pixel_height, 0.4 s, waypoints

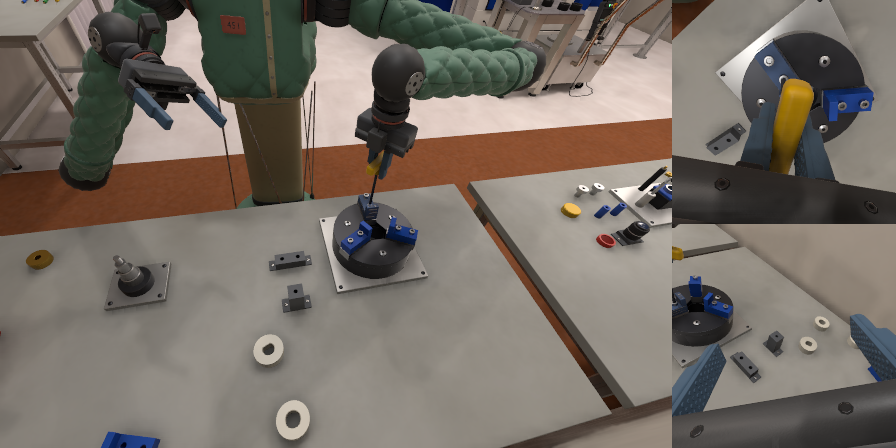R -231 307 489, 72 36 -59, -43 -44 -79, 110. L 118 429 525, 0 100 0, 81 0 -58, 17. Camera 648, 5 76 65, 100 -6 0

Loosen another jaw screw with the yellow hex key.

R194120340500500500500 L376171213500440500483
